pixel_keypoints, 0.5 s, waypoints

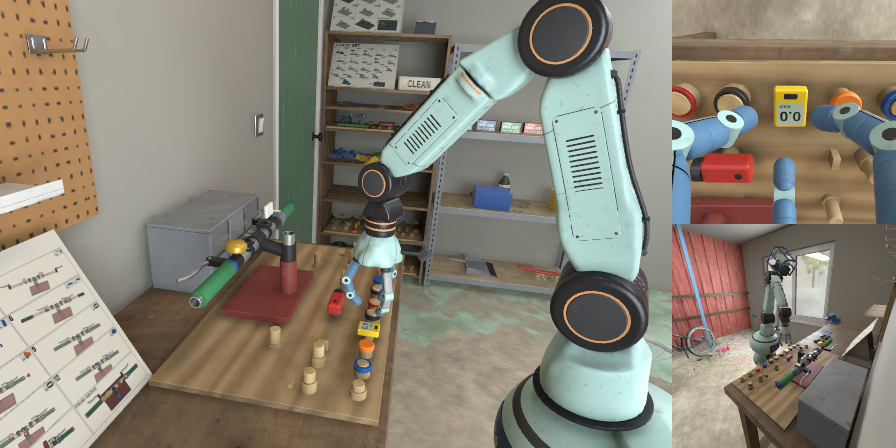R 75 156 865, -5 94 34, -65 23 -73, 46, tips 0 -31 146, 27 16 147, -27 16 146. Base. Camera 1410, 5 -94 -34

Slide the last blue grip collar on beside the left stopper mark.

R541532500546603503525623497t500501500i500500500m500500500 B500559500
